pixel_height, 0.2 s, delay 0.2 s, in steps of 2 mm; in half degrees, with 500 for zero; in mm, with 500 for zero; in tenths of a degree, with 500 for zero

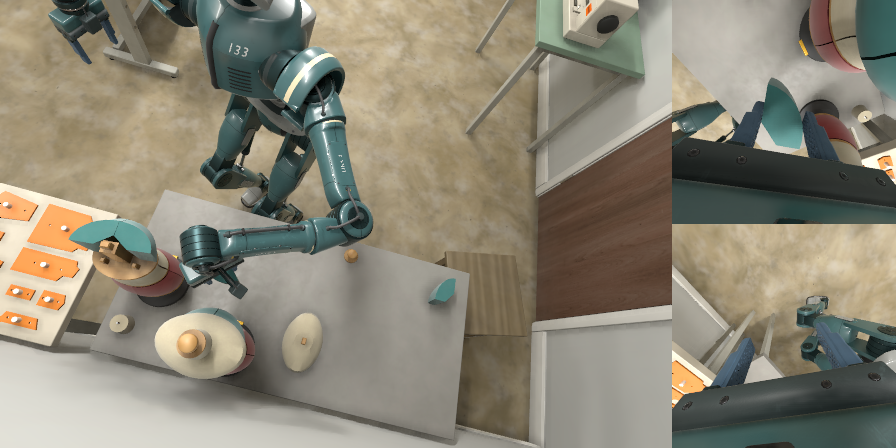R -504 788 745, 0 100 0, 55 0 84, 79. L -141 814 171, 1 100 1, -85 1 -53, 49. Base. Camera 1835, 14 93 34, 99 -15 0

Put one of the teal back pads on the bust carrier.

R099047524500500500500 L220272510500500500489 B500479489
